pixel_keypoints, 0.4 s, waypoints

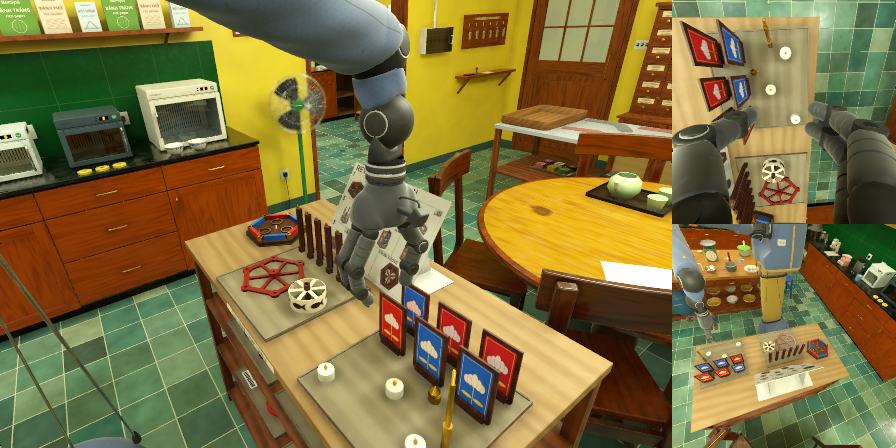R 79 98 654, 3 92 39, -87 21 -44, 65, tips 0 -47 177, 15 41 178, -15 41 178. Base. Camera 679, -5 -89 -45

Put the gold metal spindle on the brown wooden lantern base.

R601571416606660423587689414t500516500i500487500m500487500 B500500500
